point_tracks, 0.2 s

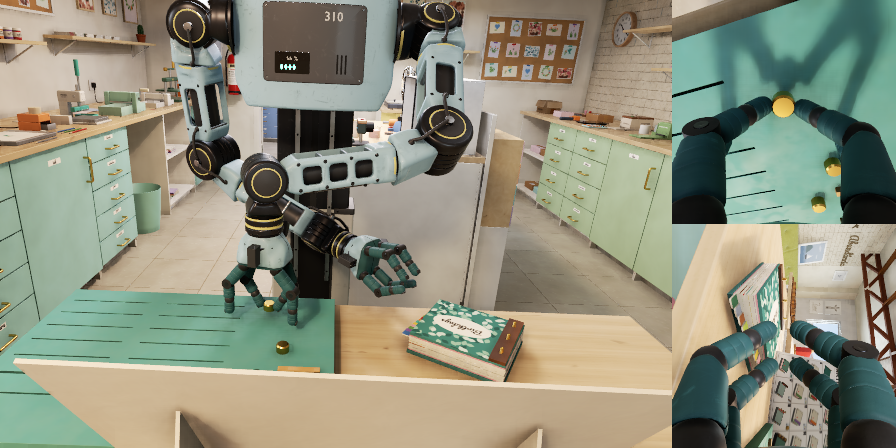R 128 101 845, 72 37 -58, 14 -91 -40, 9, tips 18 -13 131, 19 13 131, -19 13 131, -19 -13 131. L -118 138 769, -4 94 33, 96 13 -24, 16, tips 16 15 131, 19 -17 131, -19 -56 131, -19 55 131. Base. Camera 441, 4 -94 -33
0: (355.8, 251.5, 0.915)
1: (403.0, 284.8, 0.851)
2: (406.3, 271.1, 0.839)
3: (0.018, -0.013, 0.131)
4: (0.019, 0.013, 0.131)
5: (-0.019, 0.013, 0.131)
6: (-0.019, -0.013, 0.131)
10: (263.5, 238.4, 0.729)
11: (274.3, 307.1, 0.764)
12: (254.4, 303.5, 0.773)
13: (0.016, 0.015, 0.131)
14: (0.019, -0.017, 0.131)
15: (-0.019, -0.056, 0.131)
16: (-0.019, 0.055, 0.131)
base: (0.000, 0.000, 0.000)

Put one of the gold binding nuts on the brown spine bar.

0: (355.7, 251.5, 0.915)
1: (403.0, 284.9, 0.851)
2: (406.3, 271.0, 0.839)
4: (0.019, 0.012, 0.131)
5: (-0.019, 0.012, 0.131)
10: (263.6, 231.1, 0.725)
11: (270.3, 299.7, 0.762)
12: (258.5, 297.6, 0.767)
13: (0.016, 0.012, 0.130)
14: (0.019, -0.012, 0.130)
15: (-0.019, -0.056, 0.132)
